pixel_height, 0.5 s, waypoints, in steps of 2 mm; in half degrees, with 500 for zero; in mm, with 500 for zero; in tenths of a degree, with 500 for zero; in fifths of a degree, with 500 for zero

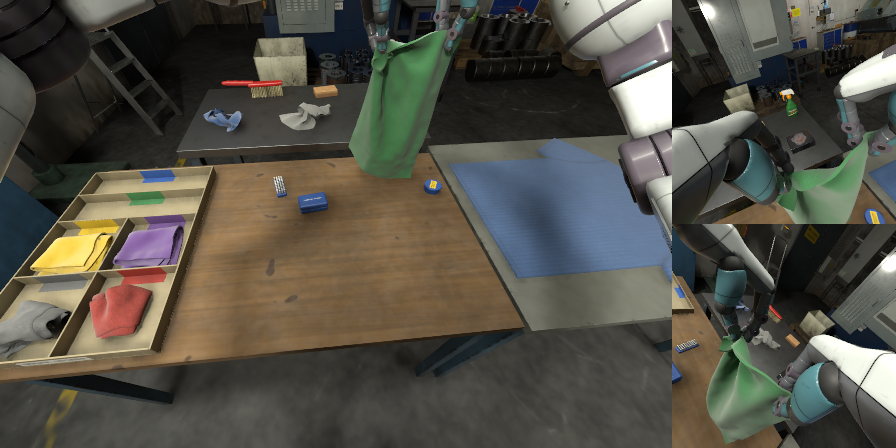R 251 176 692, -1 100 0, -55 0 84, 0, tips 24 46 154, 32 65 156, 7 61 153. L 105 179 684, 31 95 3, 6 2 -100, 0, tips 19 -49 152, 31 -67 154, 6 -68 154. Base. Head -6 50. Camera 1417, 0 77 64, 100 0 0

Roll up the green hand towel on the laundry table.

R445038620t501532487i497478491m500494497 L381041619t505475489i498517493m501509496 B500500500
